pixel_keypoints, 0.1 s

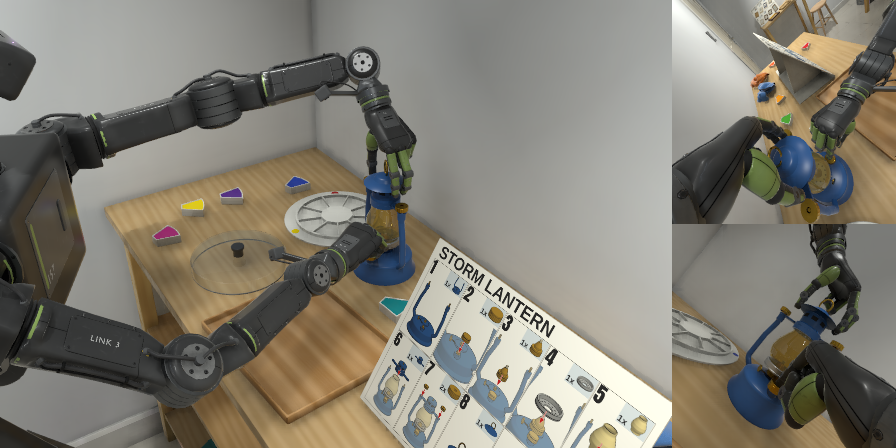R 68 56 1428, 44 31 84, 42 -90 11, 0, tips 21 44 81, 17 49 125, 6 44 74, -10 40 66, -22 38 60. L 97 -86 1389, 2 85 53, -50 -44 74, 78, tips 14 0 124, 24 -93 126, 5 -93 126, -10 -43 56, -22 -42 51. Base. Camera 870, -2 -85 -53

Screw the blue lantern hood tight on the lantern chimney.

R508524506532559505536546505t500500500i503485493r500499500l500501500 L549348500534417502563449499t500504500i500496500m500496500r500501500l500500500 B500500500
